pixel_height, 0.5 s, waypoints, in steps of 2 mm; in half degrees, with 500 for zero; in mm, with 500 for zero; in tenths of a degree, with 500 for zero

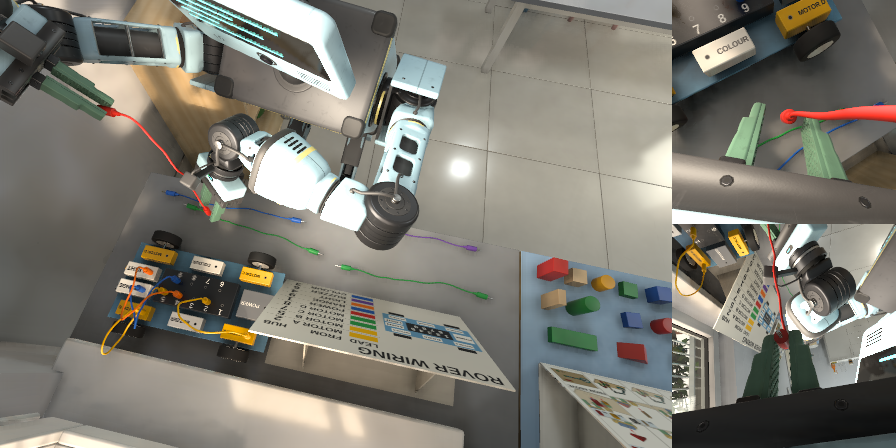R -320 413 353, 69 71 -18, 25 0 97, 11. L -246 716 335, -41 86 -30, -60 -1 80, 36. Base. Camera 1565, 4 92 39, 100 -5 0

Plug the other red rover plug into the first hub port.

R098104576500500500489 L209208425500500500467 B500500500
